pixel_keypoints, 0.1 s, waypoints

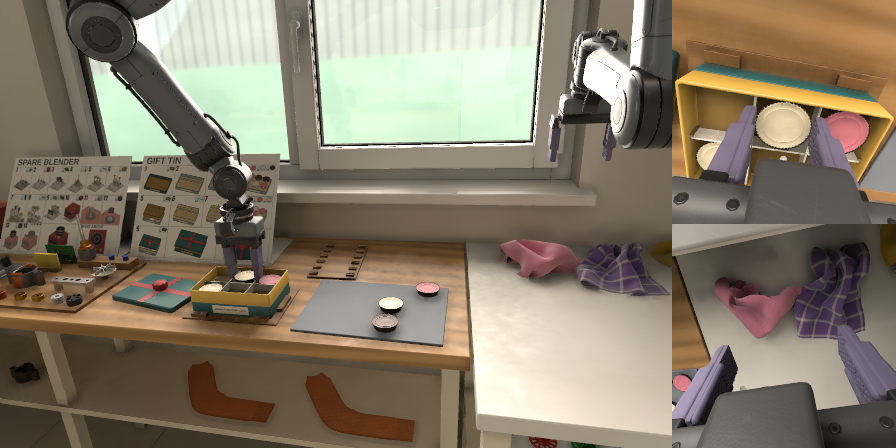R 514 -148 978, 10 87 48, 97 2 -23, 94. L -200 105 1021, 6 94 33, 97 2 -24, 50. Base. Camera 488, -6 -94 -33

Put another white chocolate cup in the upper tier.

R750310500 L402493499425571498393568500 B500500500
